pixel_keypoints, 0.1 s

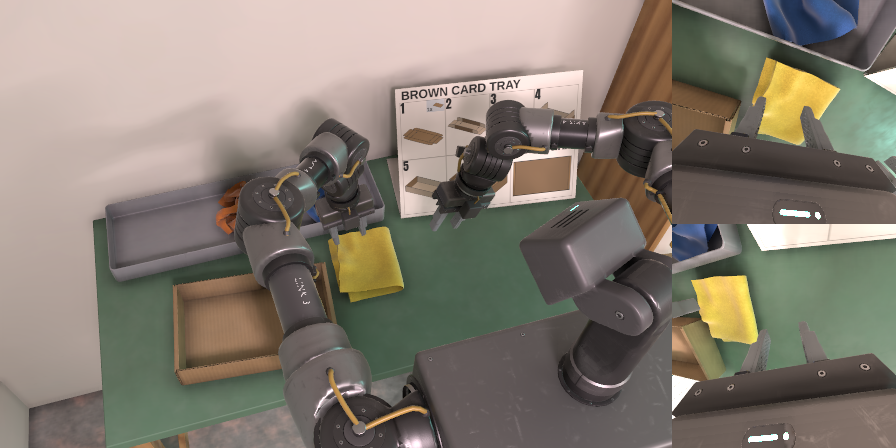R 231 -2 1374, -25 57 78, 92 -11 38, 41. L 28 21 1394, 10 57 81, 94 -33 11, 50. Base. Camera 1203, -2 -61 -79

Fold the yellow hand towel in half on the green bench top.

R631445500 L506462500527505500497521500 B500500500
